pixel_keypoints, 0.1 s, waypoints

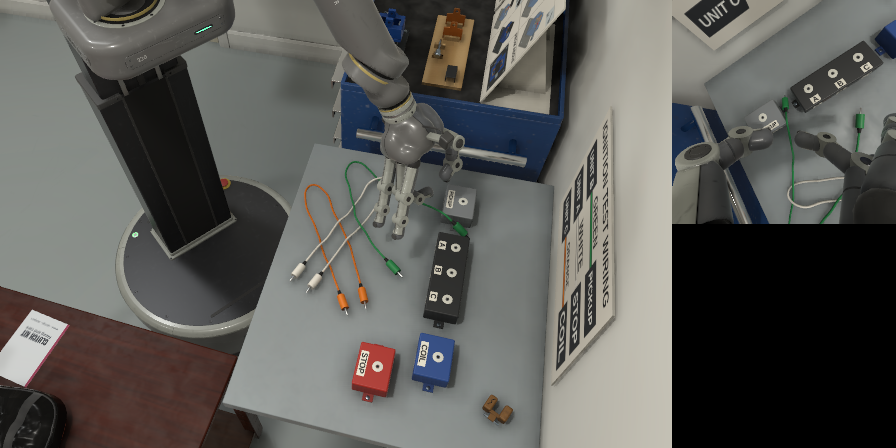R 188 -69 1081, 46 67 59, -72 67 -19, 25, tips 0 -25 158, 30 125 157, 0 23 160, -30 123 158. Base. Camera 976, -2 -55 -83

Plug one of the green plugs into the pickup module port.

R571378540600445530590465522t500500500i500500500m500500500r500500500 B500500500
